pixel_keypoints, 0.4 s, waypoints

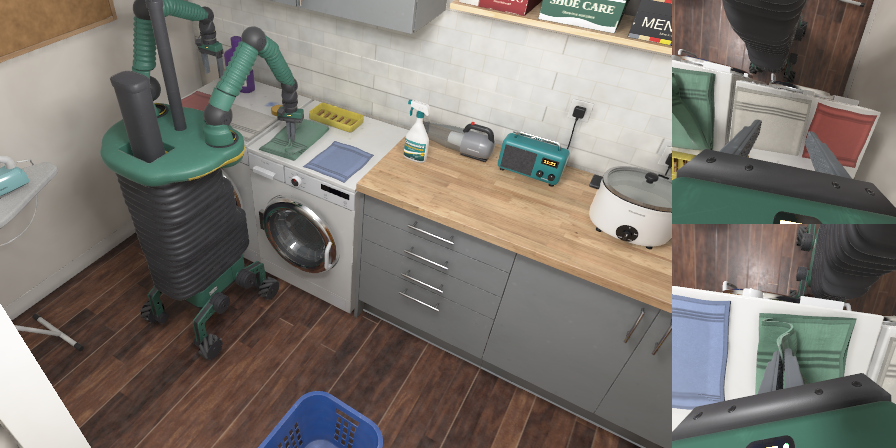R -204 -397 2404, -2 76 65, -98 -15 14, 6. L -564 -702 2423, 0 75 66, -83 -36 41, 76. Base. Camera 2205, 1 -75 -66

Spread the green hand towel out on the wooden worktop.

R465342501473377501459376501 L374236500 B500500500
